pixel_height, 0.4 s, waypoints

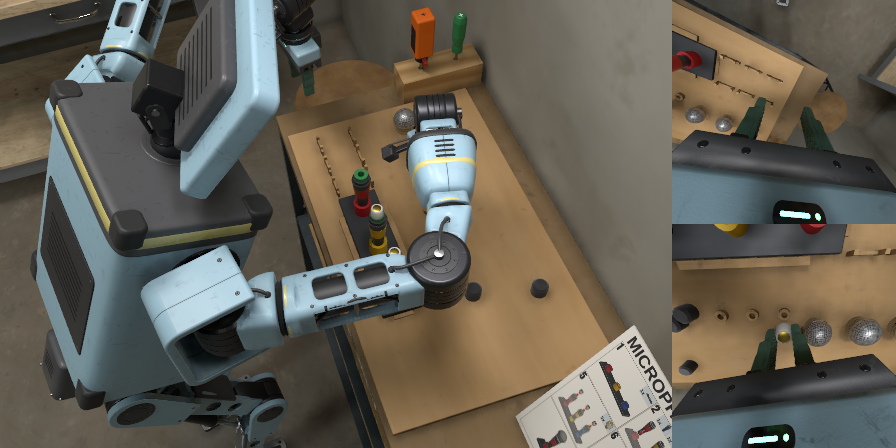R 111 1191 885, 0 100 -1, -47 1 88, 21. L -137 1083 1082, 0 100 0, -47 0 88, 50. Base. Camera 1291, -5 83 56, 100 6 0

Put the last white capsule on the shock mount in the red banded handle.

R388163166500500500480 L301079209 B500500500
